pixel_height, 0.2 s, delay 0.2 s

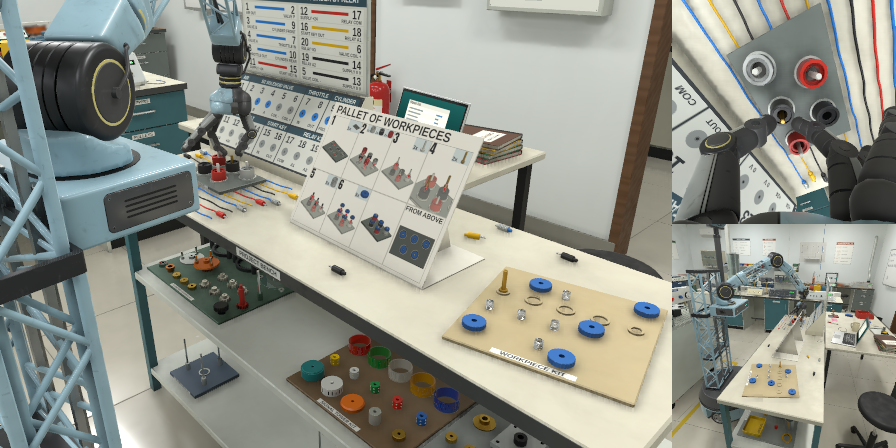R -302 484 1618, -7 100 -2, -97 -7 -22, 19, tips 0 -22 176, 30 125 157, 0 20 178, -30 121 161. Base. Camera 566, 0 41 91, 100 1 0

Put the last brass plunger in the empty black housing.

R230134128500500500501t500499500i500499500m500500500r500505496 B500500500
